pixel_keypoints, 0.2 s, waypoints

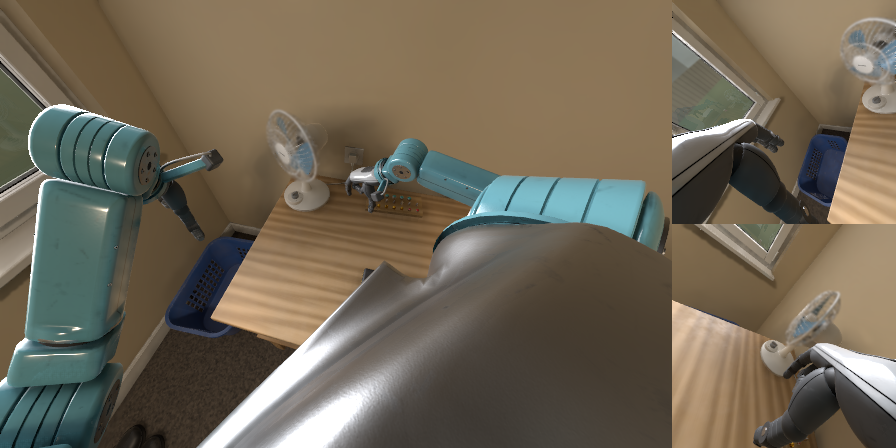R 71 -71 675, 0 60 80, -66 -60 45, 51, tips 15 1 124, 15 90 124, 6 44 74. L -283 -15 421, 0 61 79, 71 56 -43, 96, tips 15 12 123, 21 -106 124, 4 -106 125. Base. Head -45 52. Camera 754, 0 -61 -79

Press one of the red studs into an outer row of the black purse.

R536396522536453526524437515t500512486i501487483m500500501 L305408500 B500500500
